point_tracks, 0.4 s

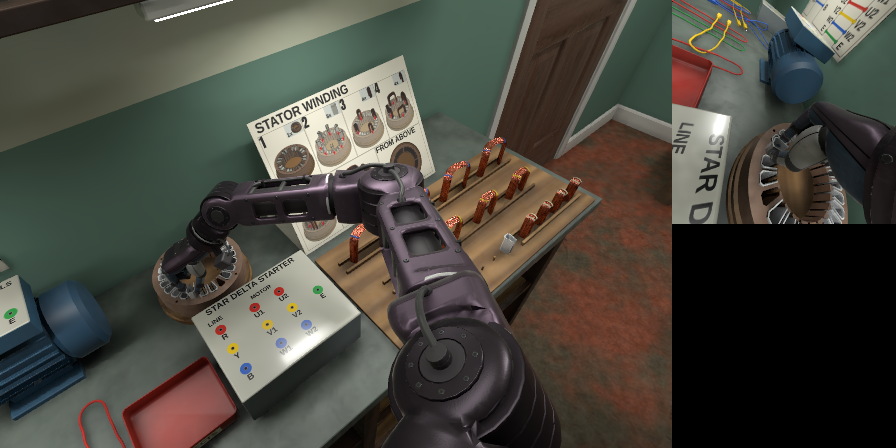R -268 118 712, 1 73 68, -99 10 -10, 1, tips 13 28 104, 14 48 106, 5 37 57, -8 35 50, -18 34 46. Base. Camera 674, -4 -67 -74
0: (170.8, 241.3, 0.631)
1: (195.9, 286.2, 0.713)
2: (184.0, 287.5, 0.711)
3: (0.013, 0.028, 0.104)
4: (0.014, 0.048, 0.106)
5: (0.005, 0.037, 0.057)
6: (-0.008, 0.035, 0.050)
7: (-0.018, 0.034, 0.046)
base: (0.000, 0.000, 0.000)

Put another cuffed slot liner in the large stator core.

0: (170.5, 241.3, 0.630)
1: (197.2, 286.0, 0.713)
2: (182.4, 287.7, 0.711)
3: (0.013, 0.024, 0.104)
4: (0.013, 0.052, 0.106)
